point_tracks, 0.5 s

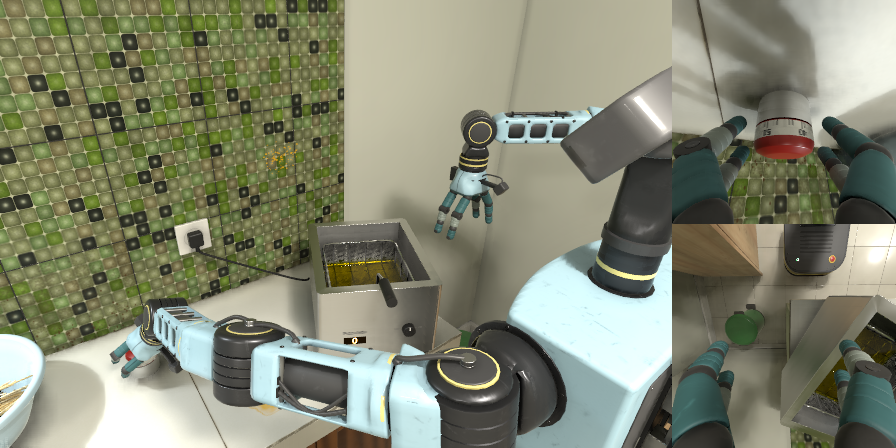R 297 -3 980, 1 89 46, -82 27 -50, 112, tips 19 -66 131, 19 66 131, -19 66 131, -19 -66 131. L -429 284 932, -52 52 68, -57 38 -73, 78, tips 19 47 131, 19 -47 131, -19 -47 131, -19 46 131. Camera 726, -1 -89 -46
0: (470.4, 173.1, 0.925)
1: (481.6, 214.6, 1.013)
2: (443.5, 229.7, 0.947)
3: (0.019, -0.066, 0.131)
4: (0.019, 0.066, 0.131)
5: (-0.019, 0.066, 0.131)
6: (-0.019, -0.066, 0.131)
10: (152.7, 333.5, 0.851)
11: (119.3, 365.8, 0.897)
12: (159.7, 339.2, 0.968)
13: (0.019, 0.047, 0.131)
14: (0.019, -0.047, 0.131)
15: (-0.019, -0.047, 0.131)
16: (-0.019, 0.046, 0.131)

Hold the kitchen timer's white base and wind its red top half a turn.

0: (470.4, 173.1, 0.925)
1: (481.6, 214.6, 1.014)
2: (443.5, 229.7, 0.947)
10: (153.3, 335.3, 0.853)
11: (121.7, 366.2, 0.901)
12: (158.6, 341.8, 0.967)
13: (0.019, 0.042, 0.131)
14: (0.019, -0.043, 0.131)
15: (-0.019, -0.043, 0.131)
16: (-0.019, 0.041, 0.131)
